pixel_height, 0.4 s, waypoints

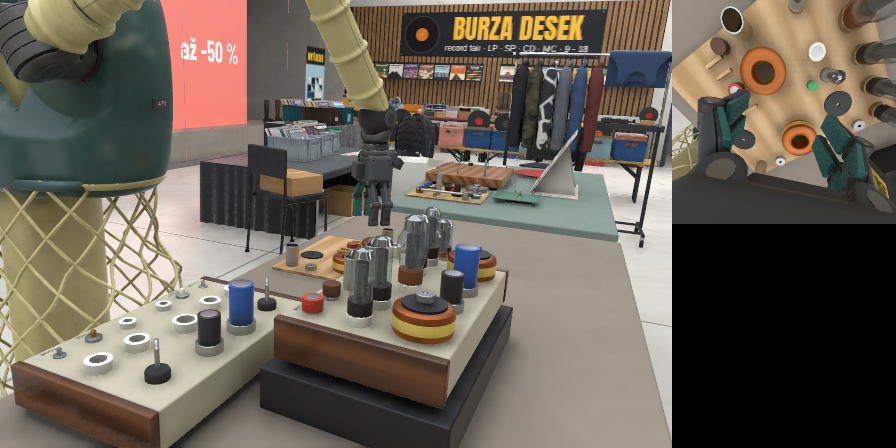R 94 291 1219, -1 100 -1, 32 0 -95, 90. Base. Camera 409, 1 25 97, 100 -4 0

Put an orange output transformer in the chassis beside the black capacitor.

R377222090500504499501 B500500500
